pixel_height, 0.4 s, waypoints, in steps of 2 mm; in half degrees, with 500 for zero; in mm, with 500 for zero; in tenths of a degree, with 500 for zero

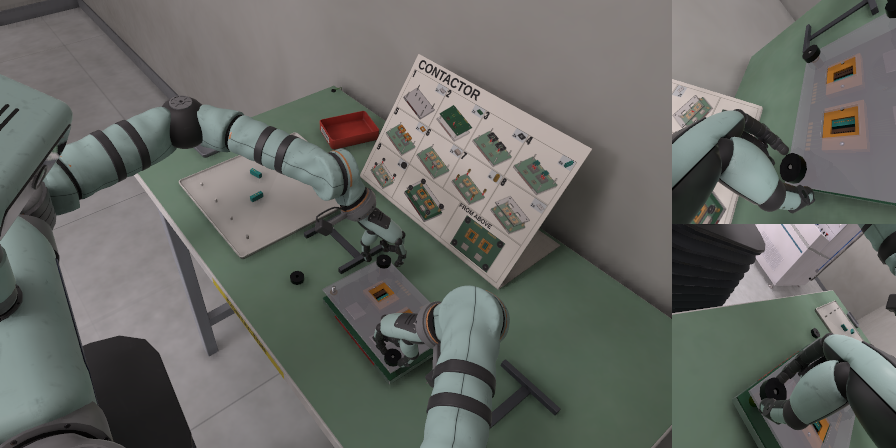R 90 727 440, -1 100 1, -78 -1 62, 11, tips 14 23 104, 13 56 105, 6 37 53. L 87 730 643, 0 100 0, -97 0 24, 27, tips 13 -12 105, 12 -66 106, 6 -36 62. Base. Camera 1647, 0 70 71, 100 0 0

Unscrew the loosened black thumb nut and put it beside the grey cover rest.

R392354460500460499489t500512496i502487496m500500500 L382259459500500500501t500500500i500501500m500500500 B500500500
